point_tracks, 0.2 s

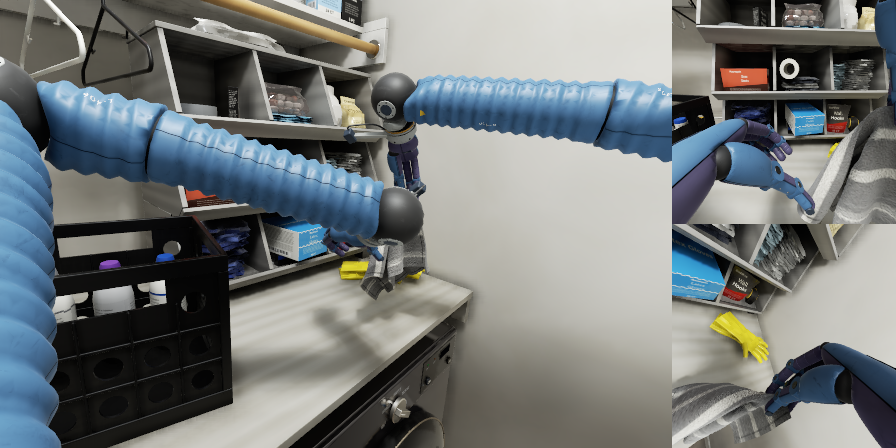R 156 -54 775, 16 97 19, 28 -23 93, 1, tips 12 29 145, 24 45 143, 4 46 143, -11 42 138. L 57 55 725, 23 51 83, 85 31 -42, 62, tips 15 -3 144, 23 -80 142, 6 -80 142, -10 -80 138. Camera 432, 5 -97 -24
0: (396.7, 146.2, 0.753)
1: (402.6, 200.1, 0.766)
2: (403.5, 198.6, 0.785)
3: (0.012, 0.029, 0.145)
4: (0.024, 0.045, 0.143)
5: (0.004, 0.046, 0.143)
6: (-0.011, 0.042, 0.138)
10: (351.0, 219.6, 0.626)
11: (378.9, 255.5, 0.708)
12: (344.9, 242.4, 0.743)
13: (0.015, -0.003, 0.144)
14: (0.023, -0.080, 0.142)
15: (0.006, -0.080, 0.142)
16: (-0.010, -0.080, 0.138)

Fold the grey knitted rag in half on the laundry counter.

0: (396.7, 146.2, 0.753)
1: (402.6, 200.0, 0.766)
2: (403.4, 198.6, 0.785)
3: (0.018, 0.069, 0.137)
4: (0.017, 0.024, 0.131)
5: (0.005, 0.033, 0.136)
6: (-0.011, 0.041, 0.137)
10: (350.9, 219.5, 0.626)
11: (378.9, 255.4, 0.708)
12: (344.9, 242.4, 0.743)
14: (0.023, -0.079, 0.142)
15: (0.006, -0.079, 0.142)
